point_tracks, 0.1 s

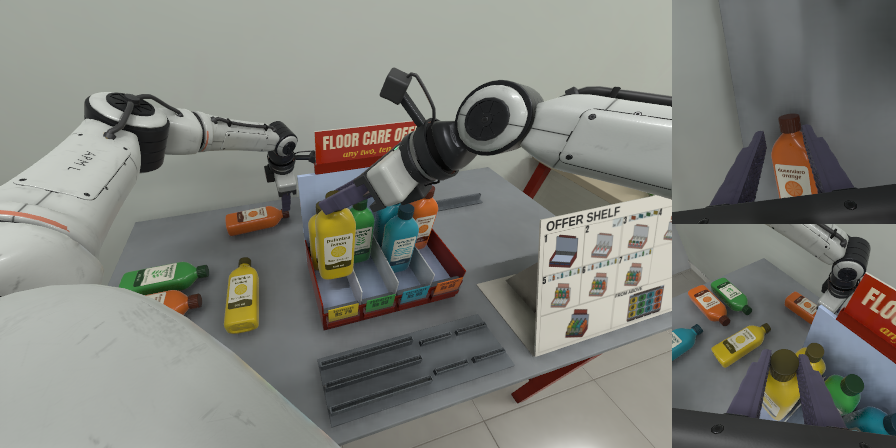R -1 -41 446, -60 22 77, 58 -54 61, 32. L -163 -75 829, -14 46 88, 30 86 -41, 46. Base. Head 36 42. Camera 590, 0 -74 -67
0: (387.5, 172.8, 0.354)
1: (325.0, 206.6, 0.430)
2: (343.0, 191.5, 0.462)
10: (281.7, 175.5, 0.724)
11: (285.5, 207.9, 0.816)
12: (280.9, 190.7, 0.843)
base: (0.000, 0.000, 0.000)
head: (0.628, 0.733)

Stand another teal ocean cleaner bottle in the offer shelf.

0: (379.7, 165.3, 0.373)
1: (326.9, 193.7, 0.460)
2: (333.8, 188.3, 0.472)
10: (281.7, 175.5, 0.723)
11: (285.5, 207.9, 0.815)
12: (280.9, 190.7, 0.842)
head: (0.627, 0.733)
